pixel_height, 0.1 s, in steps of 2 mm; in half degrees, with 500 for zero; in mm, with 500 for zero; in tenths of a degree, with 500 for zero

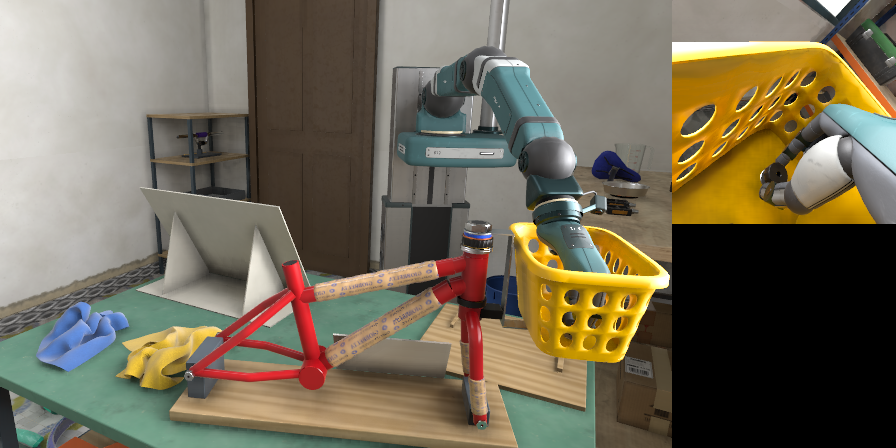R 335 297 609, 0 100 0, 3 0 -100, 12, tips 15 27 125, 15 64 125, 7 44 70. Base. Camera 1234, 0 26 97, 100 -2 0

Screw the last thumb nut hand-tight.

R574322469500500500504t496498500i504502500m500500500
